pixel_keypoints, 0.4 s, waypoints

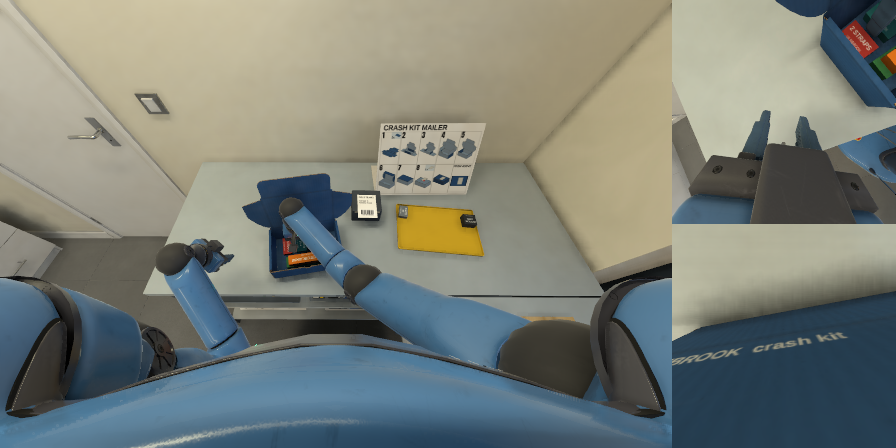R -137 74 879, 0 53 85, 99 -14 9, 39. L -370 97 738, 0 7 100, 77 64 -5, 38. Base. Head 0 58. Camera 808, 0 -53 -85

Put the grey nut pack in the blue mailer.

R460503502455529501474525502 L366546500 B500500500
